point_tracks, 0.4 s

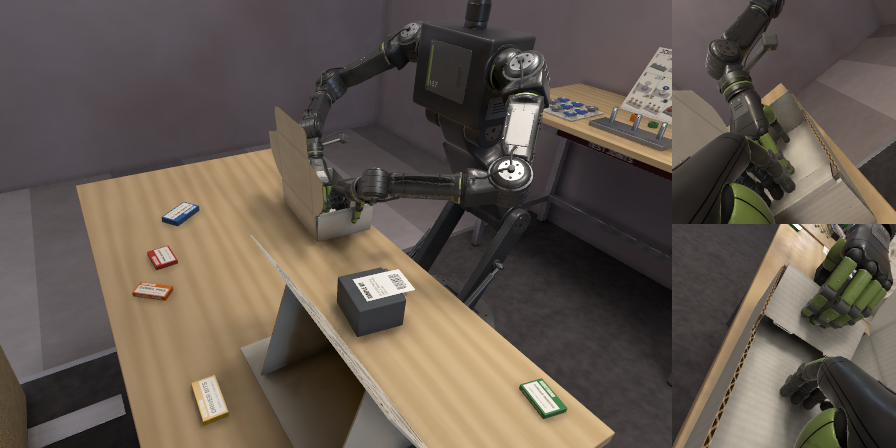R -43 -64 1434, -4 85 52, 28 51 -81, 71, tips 13 2 124, 21 88 125, 4 88 125, -13 90 122, -28 91 108. L 35 -39 1302, -13 67 73, 41 71 -57, 36, tips 15 -12 125, 21 -63 125, 4 -64 125, -12 -61 122, -27 -62 109. Base. Camera 729, 3 -85 -53
0: (322.1, 165.9, 1.371)
1: (317.3, 195.1, 1.470)
2: (324.9, 209.2, 1.397)
3: (0.013, 0.002, 0.124)
4: (0.021, 0.088, 0.125)
5: (0.004, 0.088, 0.125)
6: (-0.013, 0.090, 0.122)
7: (-0.028, 0.091, 0.108)
10: (355.0, 176.9, 1.215)
11: (352.2, 216.1, 1.286)
12: (343.5, 202.0, 1.318)
13: (0.015, -0.012, 0.125)
14: (0.021, -0.063, 0.125)
15: (0.004, -0.064, 0.125)
16: (-0.012, -0.061, 0.122)
17: (-0.027, -0.062, 0.109)
base: (0.000, 0.000, 0.000)

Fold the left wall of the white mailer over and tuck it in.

0: (322.5, 170.5, 1.385)
1: (318.2, 199.4, 1.484)
2: (325.6, 213.0, 1.412)
3: (0.015, 0.006, 0.124)
5: (0.004, 0.089, 0.126)
6: (-0.012, 0.089, 0.121)
10: (345.6, 181.9, 1.219)
11: (351.1, 219.0, 1.293)
12: (344.8, 210.1, 1.318)
13: (0.015, -0.024, 0.124)
14: (0.021, -0.061, 0.124)
15: (0.004, -0.062, 0.125)
16: (-0.012, -0.063, 0.121)
17: (-0.027, -0.060, 0.109)
